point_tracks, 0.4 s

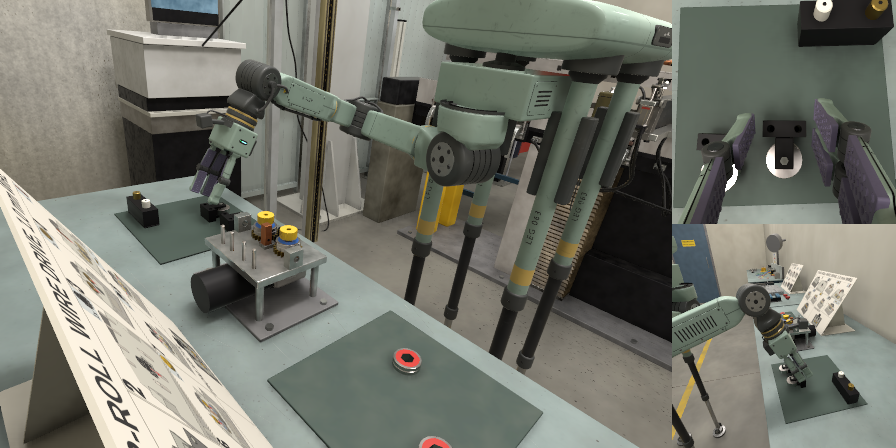R -262 -69 845, -43 90 9, -65 -38 66, 48. Base. Camera 390, 9 -90 -43
0: (231.9, 136.3, 0.834)
1: (215.5, 195.1, 0.822)
2: (200.8, 184.3, 0.867)
base: (0.000, 0.000, 0.000)

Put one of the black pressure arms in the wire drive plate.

0: (232.7, 148.0, 0.846)
1: (216.5, 206.2, 0.834)
2: (201.9, 195.0, 0.879)
